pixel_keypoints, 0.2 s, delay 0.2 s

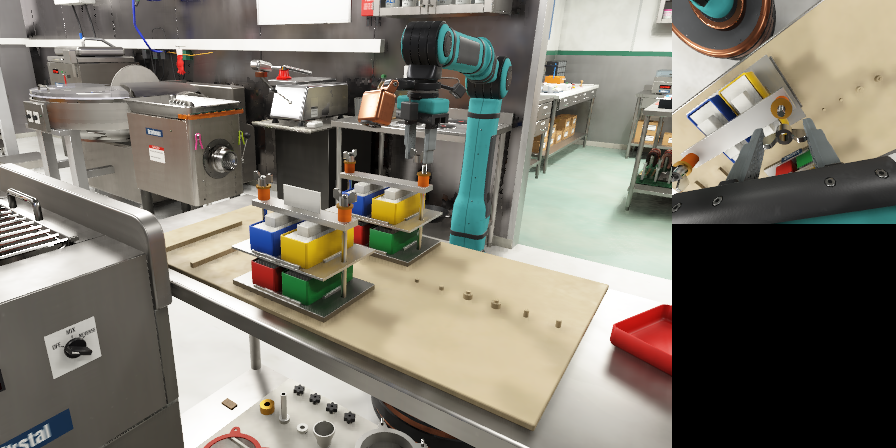R 177 -147 1039, -1 94 34, 54 29 -79, 47. Base. Camera 465, 1 -94 -34

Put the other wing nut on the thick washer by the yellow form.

R592316513579396508597404516 B500500500
